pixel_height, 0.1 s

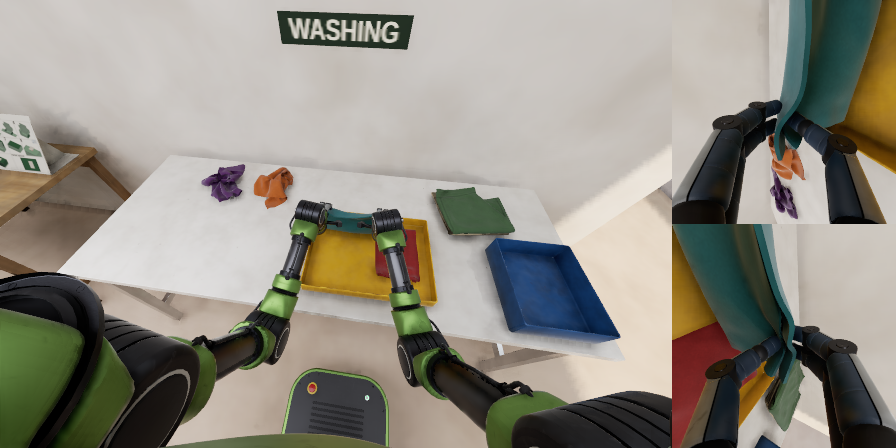R 175 695 574, 15 48 87, 7 -88 47, 4, tips 0 -12 144, 12 9 146, -12 8 147. L -36 695 606, 22 48 85, -12 88 -46, 3, tips 0 11 146, 12 -10 148, -12 -10 148. Base. Head 8 52. Camera 861, 0 79 61, 100 0 0

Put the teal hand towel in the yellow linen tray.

R379220158498500501497t500509496i500491496m500490495 L325213158498500500497t500484493i500513494m500512495 B500500500
